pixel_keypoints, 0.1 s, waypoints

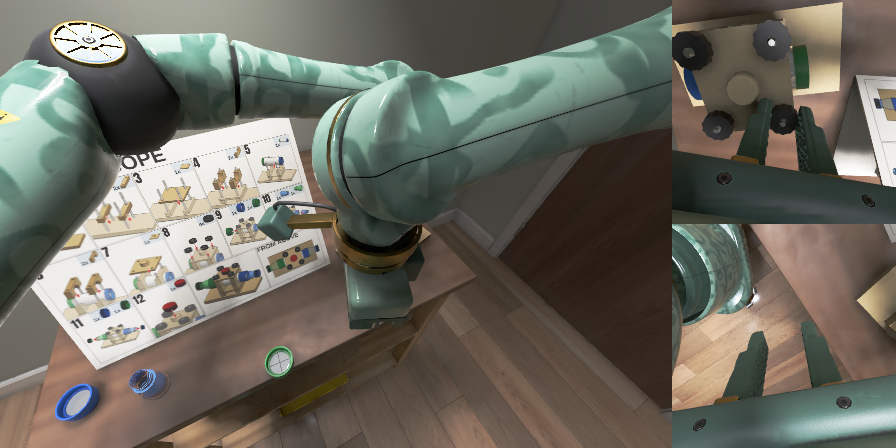R 31 97 309, 0 67 74, -6 -74 67, 31. L 68 -28 496, 0 67 74, -95 23 -21, 22. Base. Head 3 48. Camera 1221, 0 -67 -74

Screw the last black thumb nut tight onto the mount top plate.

R535529498527649500522589500 L541398501529477514538479489 B500500500
